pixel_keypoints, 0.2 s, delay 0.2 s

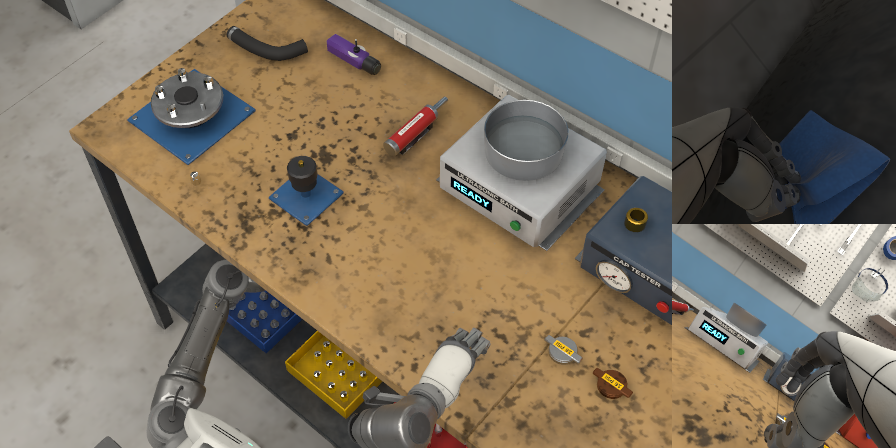R 224 240 1758, 39 8 92, 46 -88 -12, 47, tips 13 19 134, 25 82 135, 6 83 135, -11 84 131. L 147 194 2760, 7 59 80, -98 19 -5, 0, tips 16 -34 134, 25 -48 134, 7 -52 134, -11 -52 132. Camera 2597, -7 -59 -80

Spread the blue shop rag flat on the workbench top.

R604705500614721499631676500t500500500i500500500m500500500r500500500 L545555471545588474552585473t502477493i497508496m499506498r500500500
